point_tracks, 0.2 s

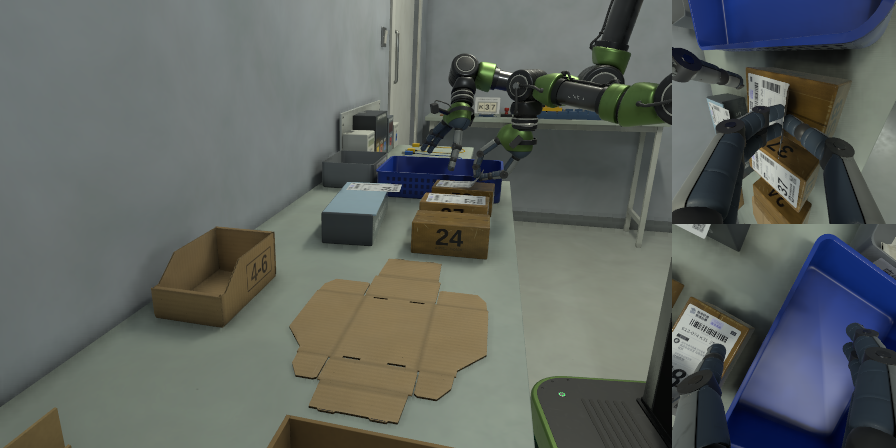R 282 -186 1405, -37 87 33, -27 -44 85, 126, tips 0 -76 145, 12 74 146, -12 74 146. L 365 -125 1291, -60 67 44, 73 68 -5, 0, tips 0 6 145, 12 -7 147, -12 -7 146. Base. Camera 374, -1 -95 -30
0: (457.8, 113.8, 1.365)
1: (450.7, 164.2, 1.342)
2: (426.8, 146.6, 1.467)
3: (0.000, -0.076, 0.145)
4: (0.012, 0.074, 0.146)
5: (-0.012, 0.074, 0.146)
10: (516.3, 137.8, 1.238)
11: (483.3, 175.9, 1.290)
12: (477.4, 170.5, 1.291)
13: (0.000, 0.006, 0.145)
14: (0.012, -0.007, 0.147)
15: (-0.012, -0.007, 0.146)
base: (0.000, 0.000, 0.000)

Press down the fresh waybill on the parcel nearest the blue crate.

0: (454.3, 126.1, 1.348)
1: (447.0, 177.2, 1.326)
2: (423.1, 158.4, 1.450)
3: (0.000, -0.075, 0.145)
10: (514.9, 137.6, 1.238)
11: (482.1, 175.9, 1.290)
12: (475.9, 170.2, 1.292)
13: (0.000, 0.009, 0.145)
14: (0.012, -0.010, 0.147)
15: (-0.012, -0.011, 0.146)
